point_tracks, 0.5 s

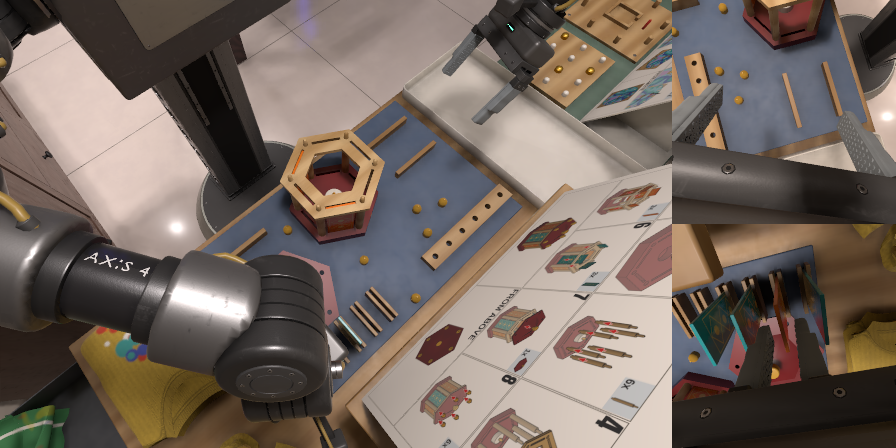R -40 208 510, 1 36 93, -74 63 -23, 22. L 215 -221 591, -49 53 69, -26 -85 47, 110. Base. Camera 703, -1 -36 -93
0: (298.6, 370.3, 0.398)
1: (318.4, 357.6, 0.515)
2: (296.2, 378.6, 0.505)
10: (527.1, 23.9, 0.508)
11: (448.7, 65.1, 0.621)
12: (482.2, 117.8, 0.560)
base: (0.000, 0.000, 0.000)

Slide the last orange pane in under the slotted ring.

0: (300.5, 368.7, 0.408)
1: (314.0, 362.1, 0.522)
2: (303.6, 371.9, 0.518)
10: (527.2, 23.8, 0.508)
11: (448.8, 65.0, 0.621)
12: (482.2, 117.6, 0.561)
